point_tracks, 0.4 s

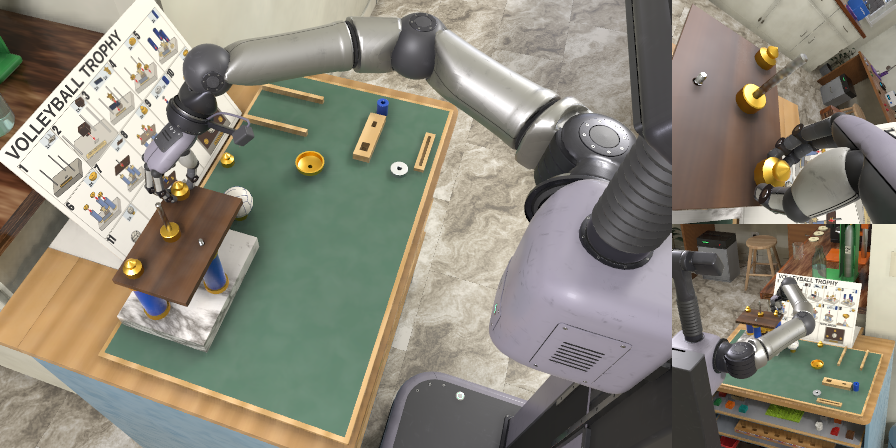R -242 -54 871, 1 56 83, -82 47 -31, 20, tips 13 22 104, 20 55 105, 6 55 105, -8 36 47. Base. Camera 866, -1 -56 -83
0: (157.4, 134.3, 0.771)
1: (190.1, 182.2, 0.877)
2: (166.7, 193.9, 0.865)
3: (0.013, 0.022, 0.104)
4: (0.020, 0.055, 0.105)
5: (0.006, 0.055, 0.105)
6: (-0.008, 0.036, 0.047)
base: (0.000, 0.000, 0.000)

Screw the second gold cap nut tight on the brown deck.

0: (157.2, 133.5, 0.770)
1: (186.2, 186.6, 0.871)
2: (170.1, 188.0, 0.869)
3: (0.014, 0.035, 0.100)
4: (0.019, 0.048, 0.103)
5: (0.005, 0.048, 0.102)
6: (-0.008, 0.035, 0.047)
base: (0.000, 0.000, -0.001)
